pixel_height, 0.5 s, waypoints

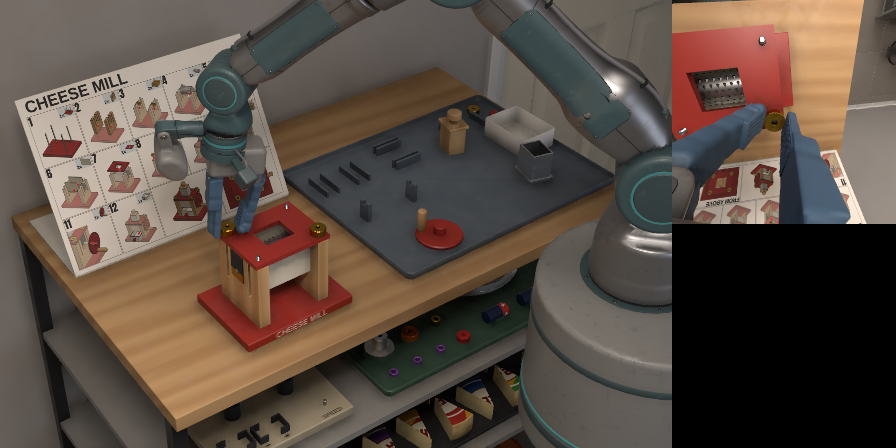R -170 1011 1377, -10 99 -2, -96 -11 -25, 24. Base. Camera 1165, 0 59 81, 100 -1 0

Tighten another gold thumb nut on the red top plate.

R218224153500537500476 B500500500
